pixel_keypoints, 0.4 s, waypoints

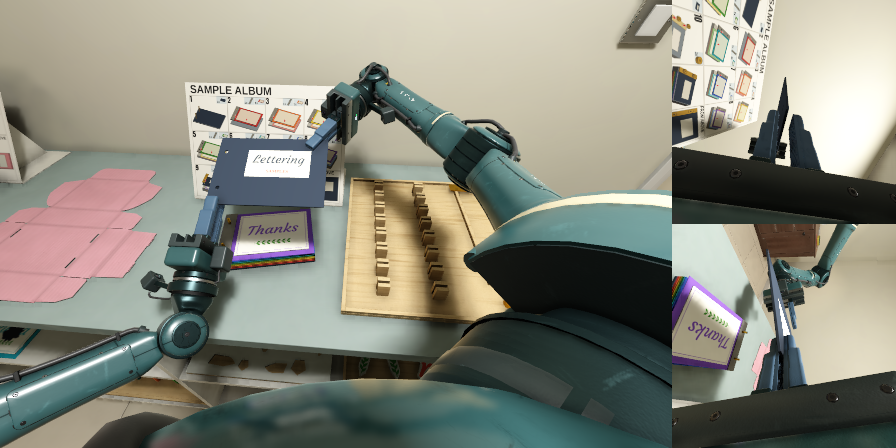R -44 -152 524, -61 73 -31, -2 -40 -91, 2. L -213 -31 474, 5 -92 40, -2 -40 -92, 14. Base. Head -36 44. Camera 487, 0 -72 -70

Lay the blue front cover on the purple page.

R513326500477385495476377505 L363567508374459503383474512 B500500500
